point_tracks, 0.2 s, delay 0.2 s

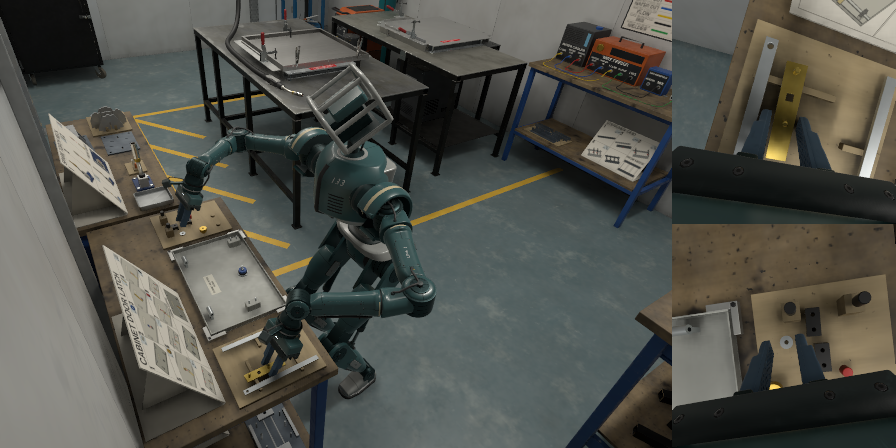R -545 -11 1567, -39 85 36, -59 -53 61, 28. L -175 376 1176, -39 85 36, -59 -53 61, 31. Base. Camera 1055, 5 -79 -62
0: (189.7, 190.0, 1.525)
1: (183.1, 223.4, 1.553)
2: (178.0, 216.3, 1.582)
10: (284.8, 330.4, 1.133)
11: (264.1, 358.0, 1.192)
12: (273.6, 372.0, 1.161)
base: (0.000, 0.000, 0.000)

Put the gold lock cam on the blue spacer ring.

0: (189.8, 190.0, 1.524)
1: (183.2, 223.4, 1.552)
2: (178.0, 216.4, 1.582)
10: (284.6, 329.6, 1.132)
11: (266.7, 361.4, 1.181)
12: (270.5, 366.9, 1.168)
